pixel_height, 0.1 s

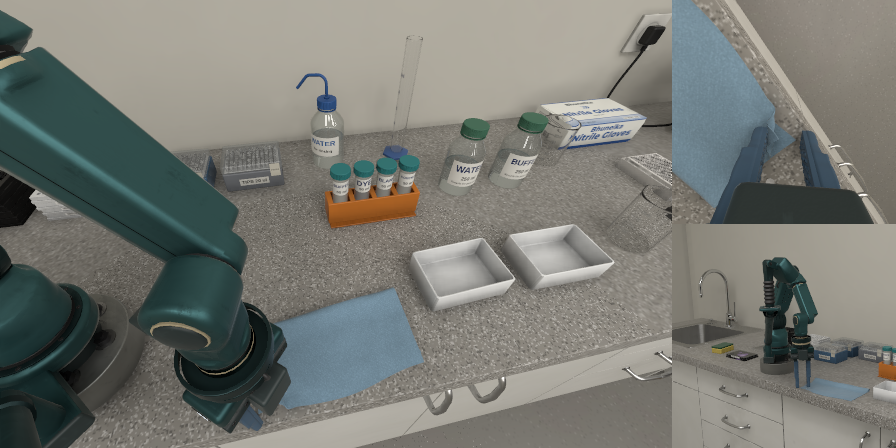R -83 389 87, 0 100 0, -47 0 -88, 28. Camera 407, 0 72 69, 100 0 0

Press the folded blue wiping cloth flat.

R257414015500500500500
